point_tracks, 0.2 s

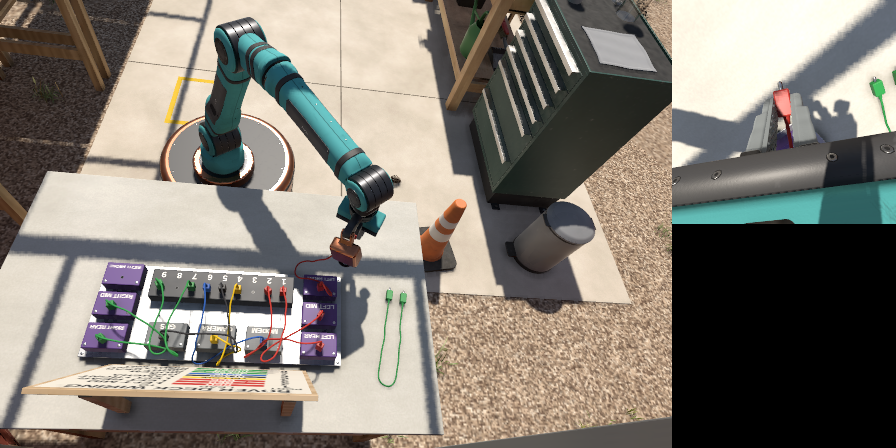R 52 23 1078, -9 45 89, 88 45 -14, 16. Camera 1889, 14 -51 -85
0: (361.4, 210.2, 0.971)
1: (348.7, 228.5, 1.080)
2: (360.5, 234.6, 1.075)

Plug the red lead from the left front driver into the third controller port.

0: (346.4, 203.6, 0.914)
1: (332.6, 232.6, 1.009)
2: (339.9, 235.8, 1.007)
